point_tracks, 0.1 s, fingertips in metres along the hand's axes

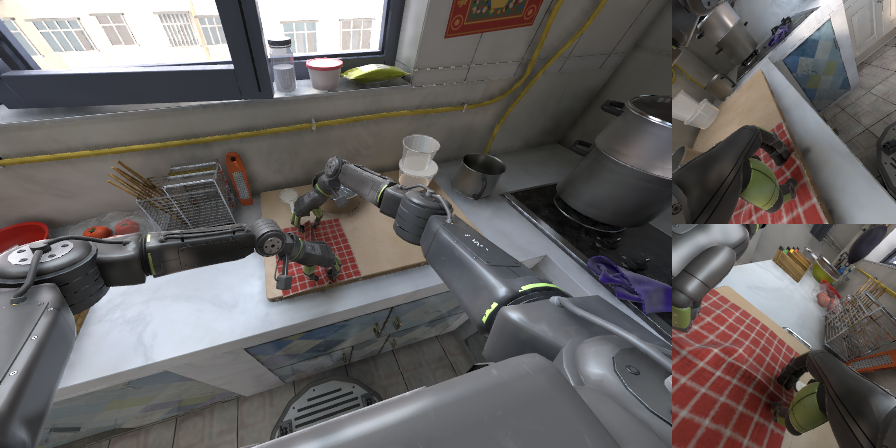R -90 9 752, -1 67 74, -97 18 -17, 25, tips 16 29 123, 23 70 125, 6 69 124, -10 40 65, -21 39 58. L -38 146 629, 2 66 75, -96 21 -16, 27, tips 15 -29 123, 23 -72 125, 6 -70 124, -10 -40 64, -22 -39 58. Base. Head -15 48. Camera 605, 0 -67 -74
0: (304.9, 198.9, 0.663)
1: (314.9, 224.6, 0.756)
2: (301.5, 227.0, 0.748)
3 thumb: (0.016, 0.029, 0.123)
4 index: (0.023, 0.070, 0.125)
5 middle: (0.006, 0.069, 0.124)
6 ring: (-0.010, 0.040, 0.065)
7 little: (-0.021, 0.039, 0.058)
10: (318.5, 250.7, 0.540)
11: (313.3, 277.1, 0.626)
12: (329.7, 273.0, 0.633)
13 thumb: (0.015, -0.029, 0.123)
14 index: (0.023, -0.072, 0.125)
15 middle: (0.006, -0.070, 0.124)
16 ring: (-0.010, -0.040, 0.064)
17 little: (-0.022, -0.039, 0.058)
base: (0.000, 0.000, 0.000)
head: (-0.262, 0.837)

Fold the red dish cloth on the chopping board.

0: (305.1, 199.5, 0.665)
1: (312.9, 225.4, 0.756)
2: (303.8, 227.1, 0.751)
3 thumb: (0.016, 0.038, 0.121)
4 index: (0.023, 0.066, 0.124)
5 middle: (0.006, 0.064, 0.122)
6 ring: (-0.010, 0.040, 0.062)
7 little: (-0.020, 0.039, 0.056)
10: (318.3, 251.4, 0.542)
11: (315.9, 276.9, 0.629)
12: (326.8, 274.2, 0.634)
13 thumb: (0.016, -0.038, 0.121)
14 index: (0.023, -0.066, 0.124)
15 middle: (0.006, -0.065, 0.123)
16 ring: (-0.010, -0.040, 0.061)
17 little: (-0.020, -0.040, 0.056)
head: (-0.264, 0.837)
